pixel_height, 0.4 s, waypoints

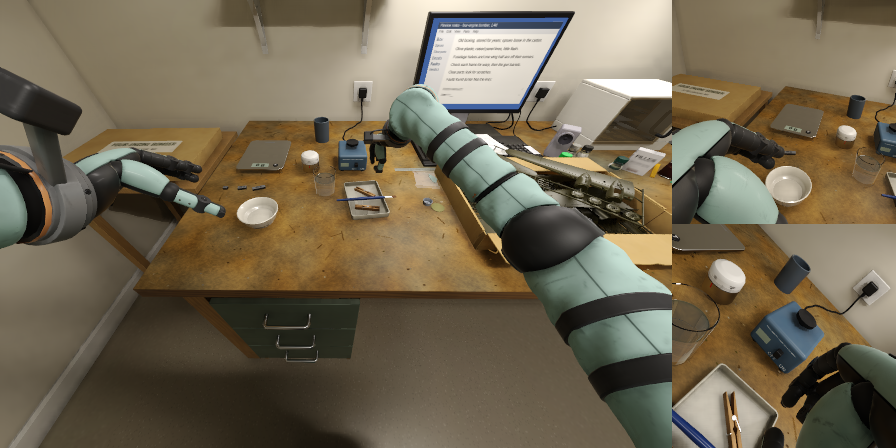R 101 325 521, -9 100 -1, -13 0 99, 11, tips 14 23 90, 15 56 91, 5 36 62. L -163 167 220, 59 67 45, 62 -1 -79, 81, tips 13 10 103, 18 -89 104, 3 -89 105. Camera 450, 0 72 69, 100 0 0

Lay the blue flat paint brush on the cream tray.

done
